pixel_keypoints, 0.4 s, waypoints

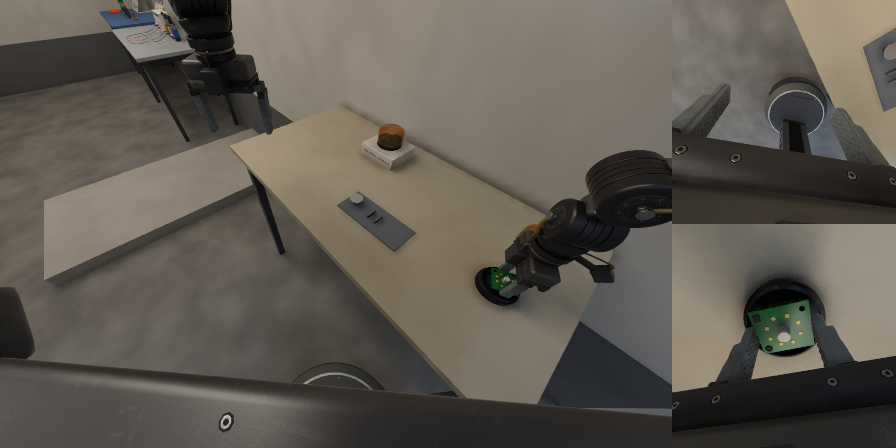R 400 131 526, 0 62 78, -39 72 -57, 57. L -202 -208 475, 0 63 78, 100 6 -4, 110. Camera 535, 0 -63 -78

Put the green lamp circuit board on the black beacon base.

R702546518665568508667604520 L381251502
